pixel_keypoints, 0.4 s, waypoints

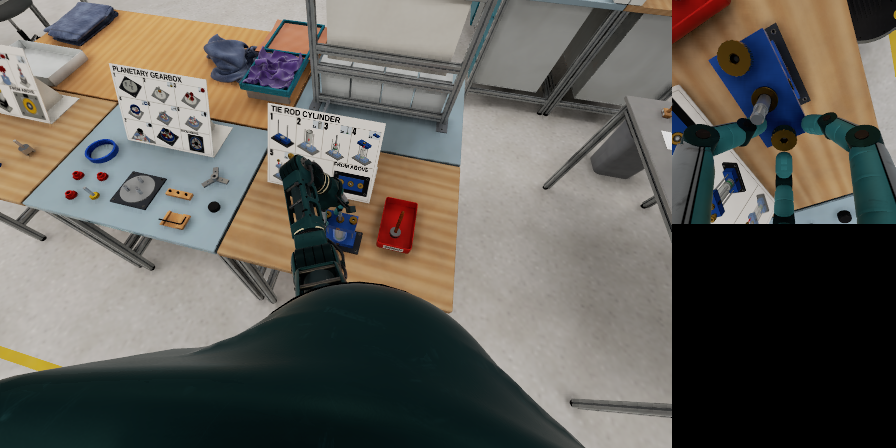R -27 -31 896, 1 49 87, -95 28 -15, 42, tips 0 -29 153, 25 15 153, -25 15 152. Base. Camera 1720, 0 -50 -87

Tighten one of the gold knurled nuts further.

R489449498498472508483494488t500500500i500500500m499500500 B500500500
